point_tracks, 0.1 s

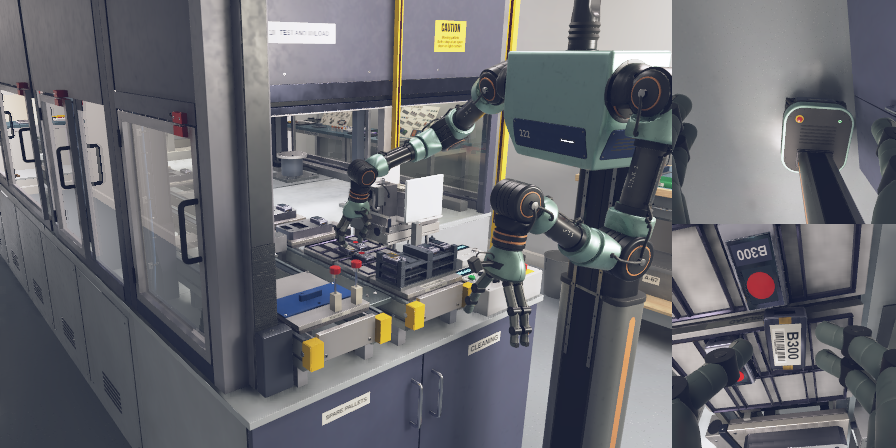R 51 51 1850, -12 87 47, -86 15 -49, 46, tips 0 -32 146, 12 31 146, -12 31 147. L 296 184 1087, -12 97 23, -41 -26 88, 126, tips 0 75 145, 12 -74 147, -12 -74 147. Base. Camera 798, 0 -96 -29
0: (355.9, 205.8, 1.793)
1: (359.4, 237.4, 1.866)
2: (342.1, 240.7, 1.834)
3: (0.000, -0.032, 0.146)
4: (0.012, 0.031, 0.146)
5: (-0.012, 0.031, 0.147)
10: (504.0, 259.9, 1.059)
11: (468.6, 305.6, 1.151)
12: (518.8, 337.2, 1.023)
13: (0.000, 0.075, 0.145)
14: (0.012, -0.074, 0.147)
15: (-0.012, -0.074, 0.147)
base: (0.000, 0.000, 0.000)

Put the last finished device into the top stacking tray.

0: (359.2, 210.9, 1.779)
1: (359.4, 239.4, 1.865)
2: (342.1, 242.7, 1.832)
3: (0.000, -0.032, 0.145)
4: (0.012, 0.031, 0.147)
10: (503.8, 260.0, 1.059)
11: (468.5, 305.7, 1.151)
12: (518.7, 337.3, 1.023)
